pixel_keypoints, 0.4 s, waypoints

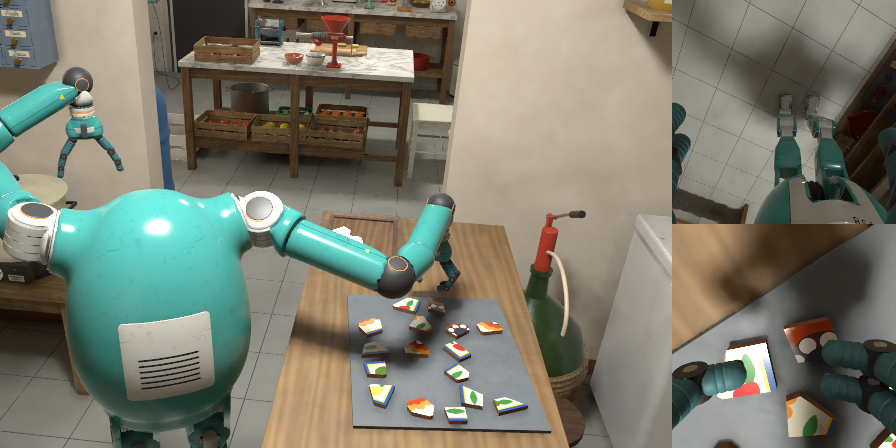R 253 164 1706, -4 88 47, 88 25 -40, 45, tips 0 -32 130, 12 31 131, -12 30 131. L -657 -149 1701, -4 89 46, 95 -11 30, 126, tips 0 75 145, 12 -74 147, -12 -74 147. Base. Camera 993, 4 -89 -46

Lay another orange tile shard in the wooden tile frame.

R628581449611629457633650443t500500500i500500500m500500500 L249352500 B500500500
